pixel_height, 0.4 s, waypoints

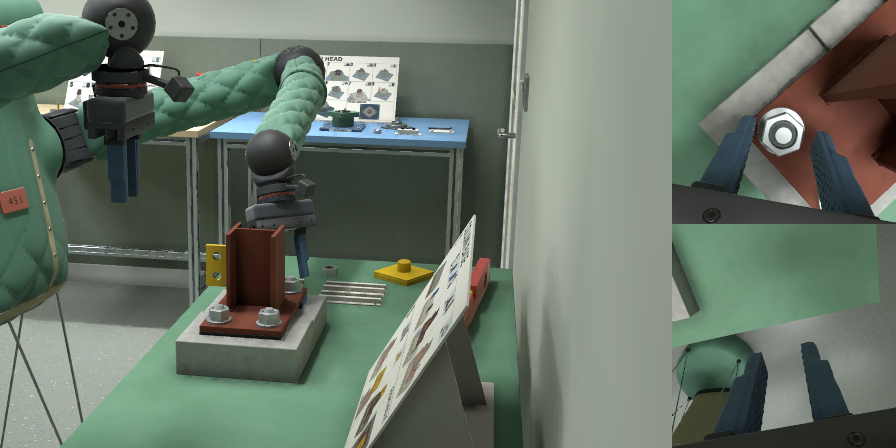R -263 267 1222, 0 100 0, -15 0 -99, 28. L -73 497 1627, 17 93 -32, -89 0 -46, 44. Camera 602, 0 24 97, 100 -2 0

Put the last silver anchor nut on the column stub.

R124189335 L294248138500500500500
